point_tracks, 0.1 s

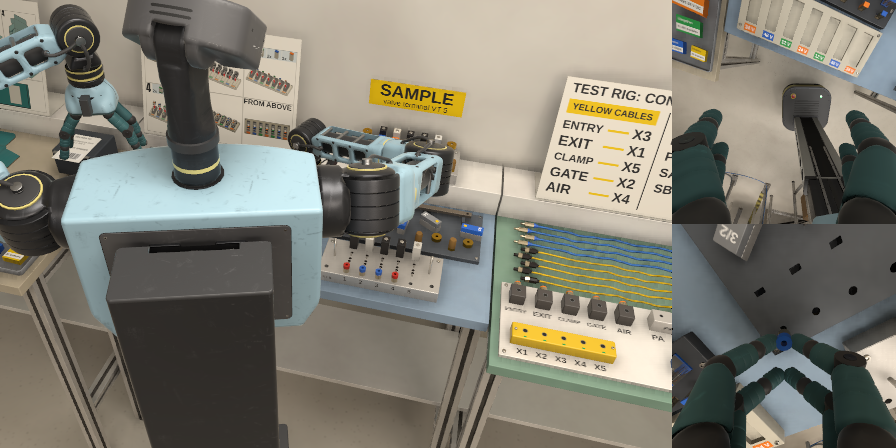R -69 -22 1471, -4 75 66, 73 47 -50, 9, tips 19 -12 131, 19 13 132, -19 7 129, -19 -7 129. L -427 -143 1127, -4 75 66, 99 -4 11, 112, tips 19 66 131, 19 -66 131, -19 -66 131, -19 66 131. Base. Camera 992, 4 -75 -66
0: (306.9, 173.8, 1.392)
1: (302.2, 211.2, 1.478)
2: (310.7, 216.8, 1.463)
3: (0.019, -0.012, 0.131)
4: (0.019, 0.013, 0.132)
5: (-0.019, 0.007, 0.129)
6: (-0.019, -0.007, 0.129)
10: (87.9, 86.5, 1.049)
11: (139.4, 144.2, 1.135)
12: (65.2, 146.3, 1.120)
13: (0.019, 0.066, 0.131)
14: (0.019, -0.066, 0.131)
15: (-0.019, -0.066, 0.131)
16: (-0.019, 0.066, 0.131)
base: (0.000, 0.000, 0.000)

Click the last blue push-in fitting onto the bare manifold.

0: (312.7, 161.5, 1.355)
1: (308.9, 201.6, 1.439)
2: (315.0, 205.5, 1.429)
3: (0.019, -0.007, 0.129)
4: (0.019, 0.003, 0.128)
5: (-0.019, 0.005, 0.128)
6: (-0.019, -0.005, 0.128)
10: (87.8, 86.5, 1.048)
11: (139.3, 144.2, 1.134)
12: (65.1, 146.3, 1.120)
